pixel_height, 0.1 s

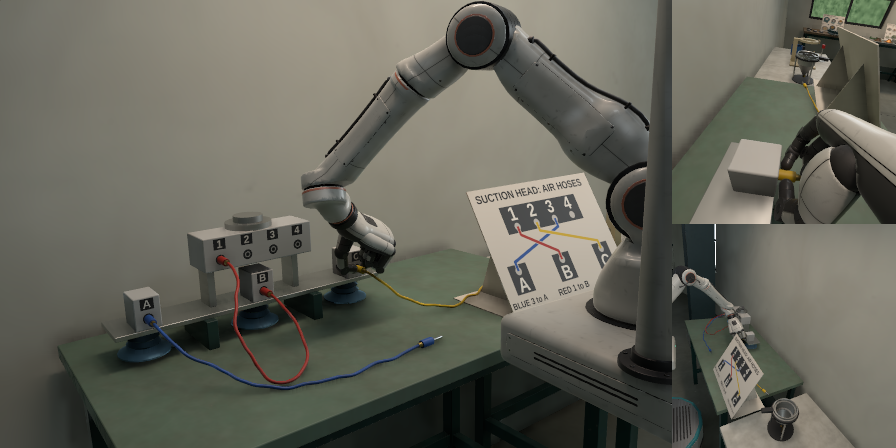R 35 402 1327, -19 89 40, 92 2 39, 3, tips 17 49 155, 26 83 158, 9 64 89, -15 61 79, -32 59 72. Base. Camera 490, -1 21 98, 100 4 0

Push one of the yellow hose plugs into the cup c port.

R358270087500500500513t504491500i498513498m500499508r500498504l501497505 B500500500
